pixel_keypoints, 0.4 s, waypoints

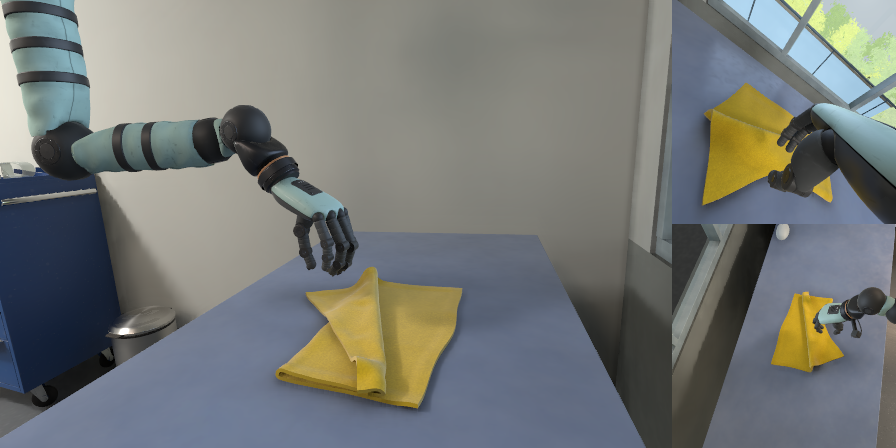R -16 59 578, 7 98 19, 90 2 -44, 36, tips 15 21 124, 23 72 126, 5 72 125, -13 73 122, -34 73 110. Base. Camera 993, -7 -98 -19

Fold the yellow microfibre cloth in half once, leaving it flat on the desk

R473451622465552610492554624t500500500i500500500m500500500r500500500l500499500
